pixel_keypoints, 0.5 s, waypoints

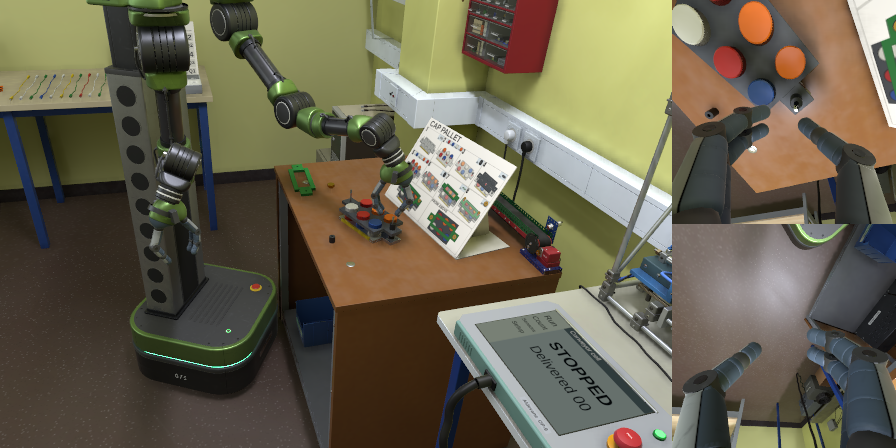R -396 74 1336, 11 88 47, 74 -39 55, 50, tips 0 -34 146, 12 33 146, -12 33 146. L 153 -41 1508, -11 86 50, 96 22 -16, 31, tips 0 24 145, 12 -23 147, -12 -24 147. Base. Camera 826, 4 -86 -50

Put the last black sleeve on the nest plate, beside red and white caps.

R331479500331551500356533500t500500500i500500500m500500500 L508456476513516477494506482t500500500i500500500m500499500 B500500500
